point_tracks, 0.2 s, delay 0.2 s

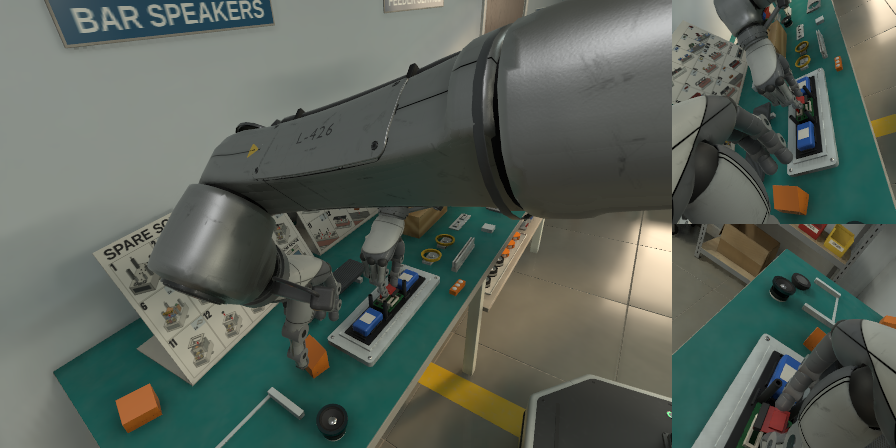R 113 133 753, 15 88 44, -63 43 -65, 9, tips 16 33 134, 17 69 135, 7 47 74, -11 44 66. L -25 143 463, 11 86 49, -30 50 -81, 66, tips 12 -10 134, 26 -92 135, 7 -92 135, -11 -44 71. Base. Camera 565, -11 -87 -49
0: (383.0, 236.4, 0.700)
1: (391.8, 281.7, 0.763)
2: (384.6, 289.2, 0.744)
3: (0.016, 0.033, 0.134)
4: (0.017, 0.069, 0.135)
5: (0.007, 0.047, 0.074)
6: (-0.011, 0.044, 0.066)
10: (300.8, 257.2, 0.404)
11: (303.1, 359.0, 0.428)
12: (326.1, 309.3, 0.498)
13: (0.012, -0.010, 0.134)
14: (0.026, -0.092, 0.135)
15: (0.007, -0.092, 0.135)
16: (-0.011, -0.044, 0.071)
base: (0.000, 0.000, 0.000)

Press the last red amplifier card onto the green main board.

0: (383.2, 233.7, 0.697)
1: (390.9, 280.6, 0.756)
2: (385.9, 285.7, 0.743)
3: (0.016, 0.038, 0.133)
4: (0.017, 0.065, 0.134)
5: (0.007, 0.047, 0.075)
6: (-0.011, 0.045, 0.066)
10: (300.6, 257.3, 0.404)
11: (302.9, 359.3, 0.428)
12: (326.0, 309.4, 0.498)
